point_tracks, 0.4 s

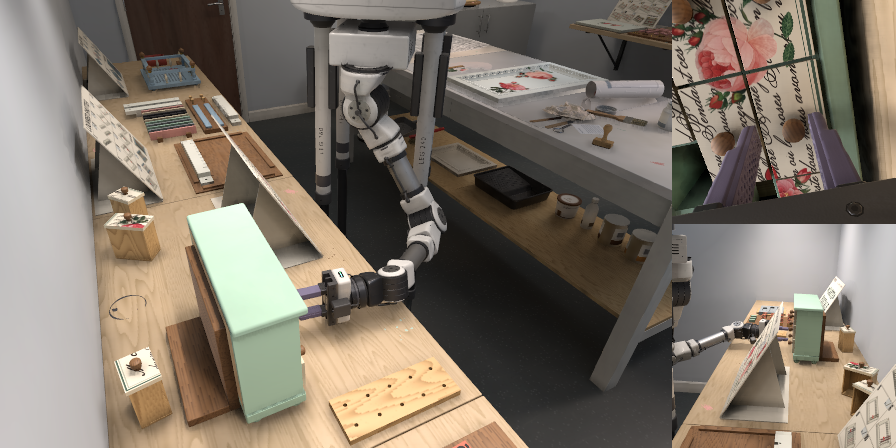R -91 166 913, -95 17 -27, -1 83 55, 39. Base. Camera 718, 0 -83 -55
0: (345.7, 293.3, 0.946)
1: (288.4, 295.4, 0.897)
2: (289.8, 316.9, 0.929)
base: (0.000, 0.000, 0.000)

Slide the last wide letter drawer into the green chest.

0: (355.7, 256.5, 0.915)
1: (294.0, 257.6, 0.890)
2: (299.1, 279.7, 0.924)
